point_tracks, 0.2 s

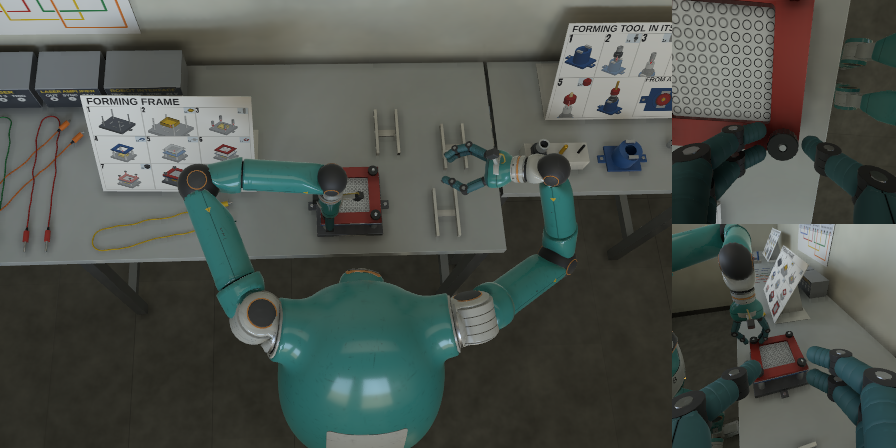R 267 -131 1606, -89 -5 46, 20 -94 29, 40, tips 0 -29 146, 12 28 146, -12 28 146. L -21 -23 1785, -5 33 94, 6 94 -33, 31, tips 0 25 146, 12 -24 146, -12 -24 147. Base. Camera 1784, 4 -33 -94
0: (500.3, 168.0, 1.551)
1: (447.2, 179.1, 1.597)
2: (451.2, 155.5, 1.614)
3: (0.000, -0.029, 0.146)
4: (0.012, 0.028, 0.146)
5: (-0.012, 0.028, 0.146)
10: (328.8, 197.1, 1.672)
11: (327.6, 223.4, 1.776)
12: (326.5, 204.8, 1.793)
13: (0.000, 0.025, 0.146)
14: (0.012, -0.024, 0.146)
15: (-0.012, -0.024, 0.147)
base: (0.000, 0.000, 0.000)

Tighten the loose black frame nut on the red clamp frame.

0: (500.4, 168.0, 1.550)
1: (447.2, 179.1, 1.597)
2: (451.2, 155.6, 1.614)
10: (329.1, 196.9, 1.672)
11: (332.7, 222.0, 1.778)
12: (322.2, 206.1, 1.792)
